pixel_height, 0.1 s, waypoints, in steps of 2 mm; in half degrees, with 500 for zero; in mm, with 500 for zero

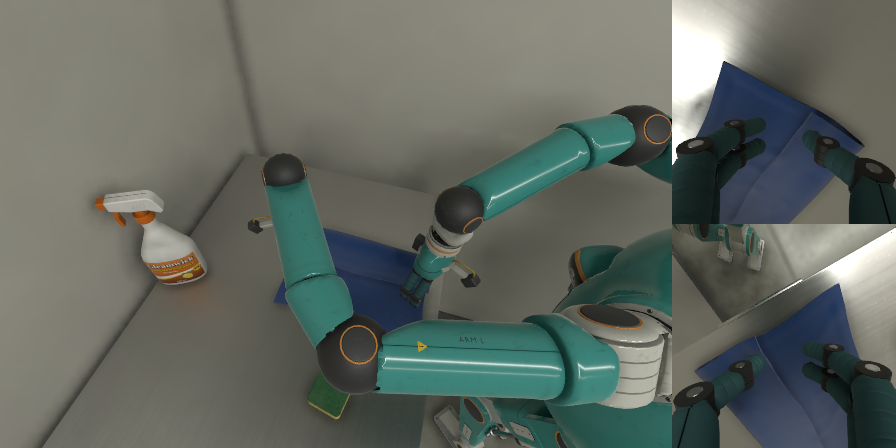R 174 640 327, -6 100 -6, -68 -8 -73, 35, tips 0 -26 146, 12 26 147, -12 25 147. L -81 640 414, 1 100 1, -18 0 98, 35, tips 0 26 145, 12 -25 147, -12 -25 146. Camera 1620, 0 79 61, 100 0 0

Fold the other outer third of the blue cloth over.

R419290492495524502501t500499500i500501500m500500500 L296253491499473499501t500500500i500499500m500500500
